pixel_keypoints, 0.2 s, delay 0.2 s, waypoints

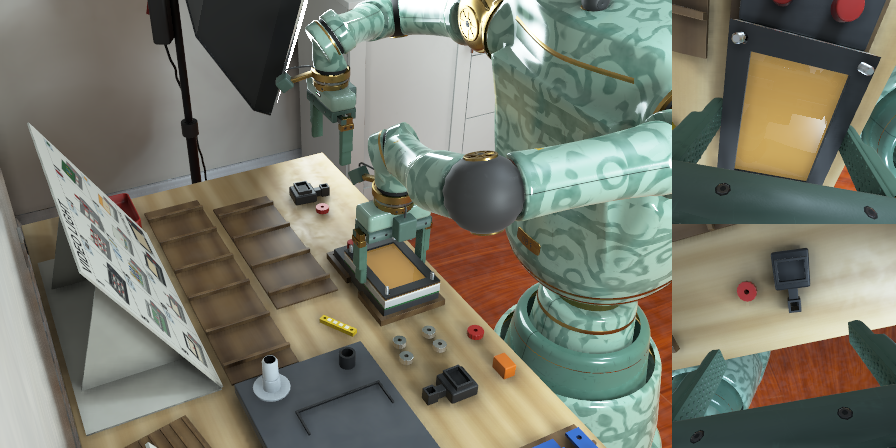R -10 -150 1461, 0 83 56, -44 -51 74, 110. L 90 67 1273, 0 83 56, 90 -25 36, 99. Base. Camera 825, -1 -82 -57

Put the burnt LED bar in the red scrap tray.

R494291500509403500479358500 L558443486583524485525550488 B500500500
